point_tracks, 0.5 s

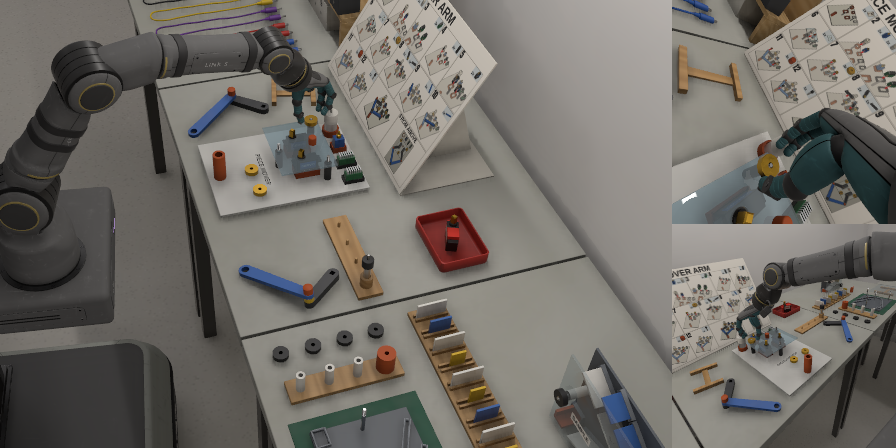R -47 -209 1704, -3 72 69, 73 -46 51, 36, tips 12 15 105, 18 64 105, 3 64 105. Camera 1134, 4 -71 -71
0: (311.0, 57.8, 1.620)
1: (298.8, 117.7, 1.689)
2: (321.1, 105.8, 1.718)
3: (0.012, 0.015, 0.105)
4: (0.018, 0.064, 0.105)
5: (0.003, 0.064, 0.105)

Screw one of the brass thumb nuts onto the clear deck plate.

0: (311.5, 57.6, 1.618)
1: (310.4, 120.3, 1.683)
2: (310.1, 101.7, 1.722)
